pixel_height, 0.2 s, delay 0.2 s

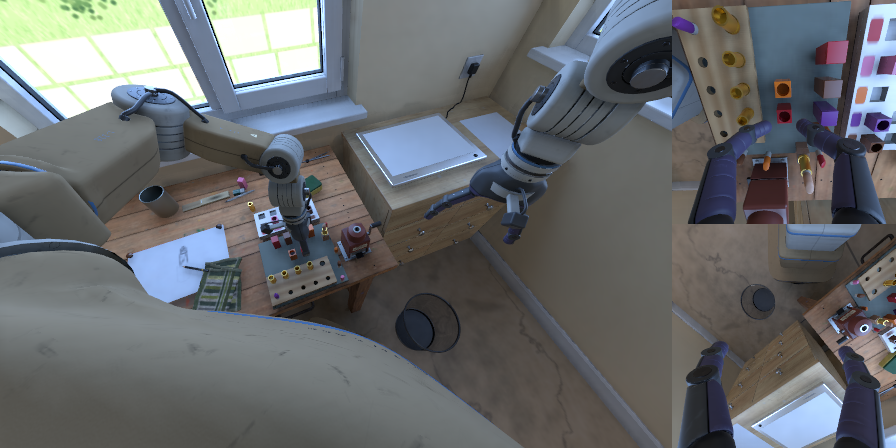R 254 365 228, 0 100 0, -93 0 37, 126, tips 0 -74 146, 0 74 147. L -98 590 306, 0 100 0, -36 0 93, 28, tips 0 22 146, 0 -22 146. Base. Camera 663, 0 84 54, 100 0 0

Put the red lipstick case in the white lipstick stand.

R468225298500500500500 L302244068500500500501t500500500i500501500 B500500500
